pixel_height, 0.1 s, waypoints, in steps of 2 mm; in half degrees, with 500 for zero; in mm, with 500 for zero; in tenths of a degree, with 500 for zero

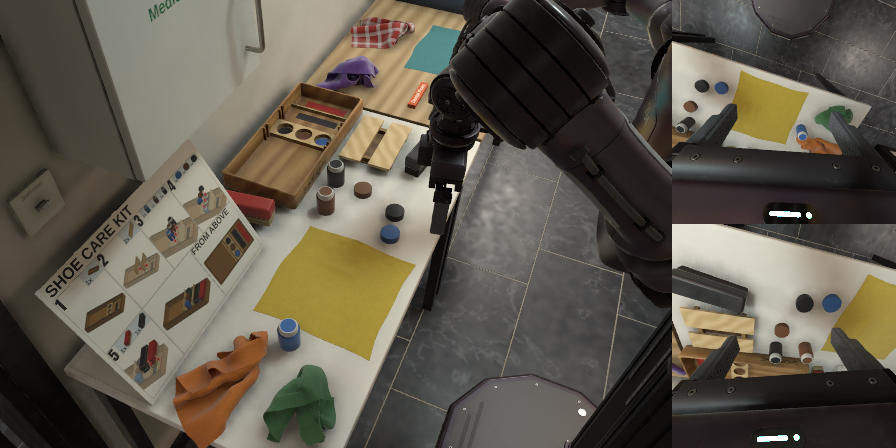R 212 808 994, -26 97 3, -13 0 -99, 110. L 166 661 650, 0 100 0, -20 0 -98, 110. Base. Camera 1781, 0 74 67, 100 0 0

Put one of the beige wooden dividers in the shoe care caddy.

R433132487500501500500 L442200555500493500492
